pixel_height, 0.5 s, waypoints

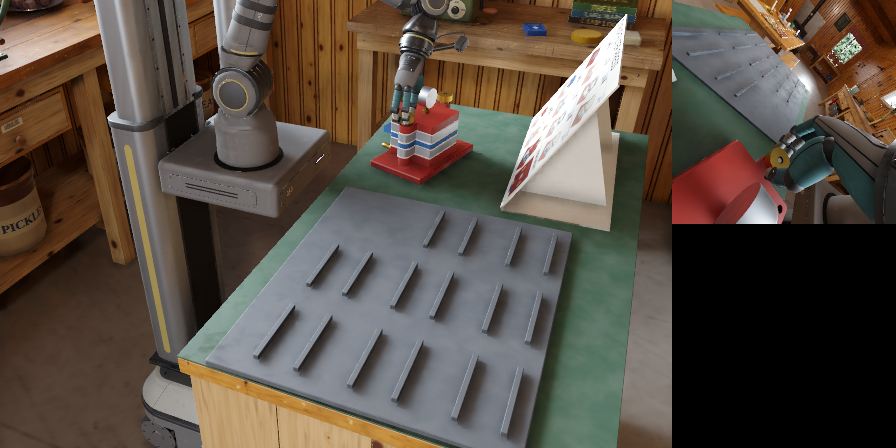R 135 534 1195, 0 100 -1, -49 0 -87, 23, tips 13 21 104, 19 56 105, 4 57 106. Base. Camera 657, 0 55 84, 100 1 0

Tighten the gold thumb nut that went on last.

R406115123500516500486t504526490i498481493m500489496 B500500500
